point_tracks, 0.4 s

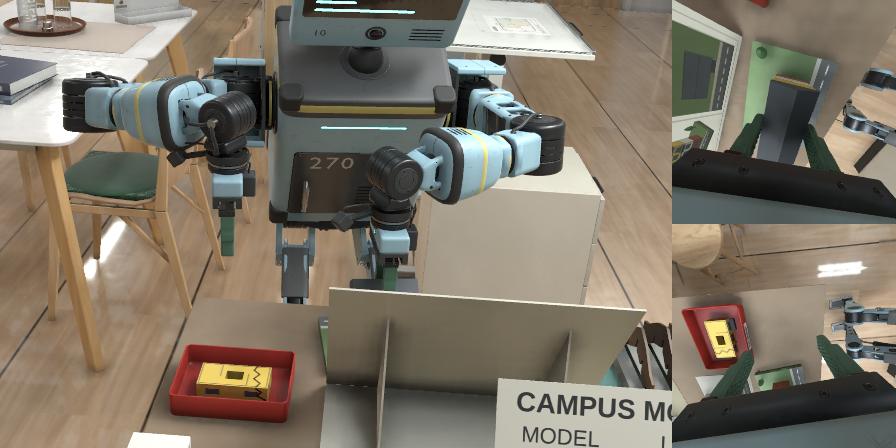R -181 19 1438, -5 90 42, -10 -43 90, 88. L 81 107 1443, -5 90 43, -11 -43 90, 55. Base. Camera 1568, 5 -90 -43
0: (226.8, 167.8, 1.387)
1: (226.5, 249.2, 1.389)
2: (227.4, 220.8, 1.487)
10: (389.0, 222.4, 1.391)
11: (379.9, 276.1, 1.476)
12: (386.9, 298.3, 1.409)
base: (0.000, 0.000, 0.000)

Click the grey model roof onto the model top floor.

0: (226.8, 167.8, 1.387)
1: (226.5, 249.3, 1.389)
2: (227.4, 220.9, 1.486)
10: (388.6, 228.6, 1.396)
11: (380.2, 283.4, 1.476)
12: (386.1, 302.4, 1.418)
